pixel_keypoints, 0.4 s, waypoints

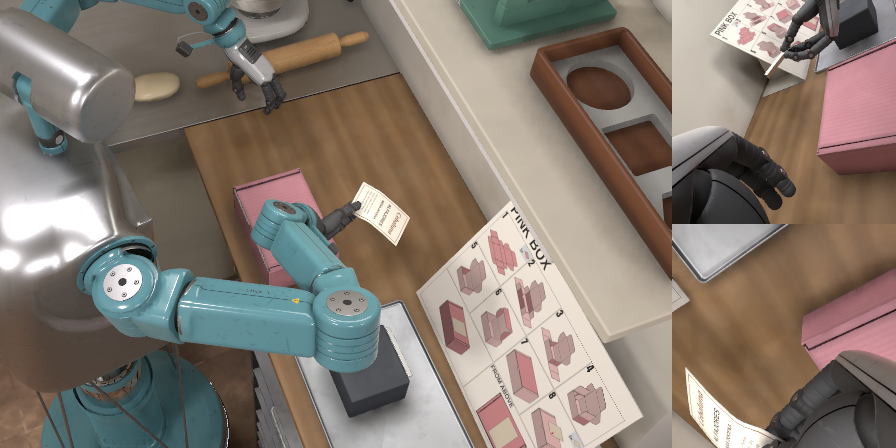R 31 -26 1558, 75 -46 48, -26 46 85, 0, tips 15 40 124, 21 50 125, 4 50 125. L -159 -242 1682, -6 56 83, -88 -41 22, 46, tips 15 -17 125, 21 -77 126, 4 -77 126. Base. Camera 2353, 6 -55 -83

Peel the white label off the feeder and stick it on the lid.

R467527502505460508502468508t500513495i499493497m500496498 L417249500404305500435325499t500500500i500500500m500500500
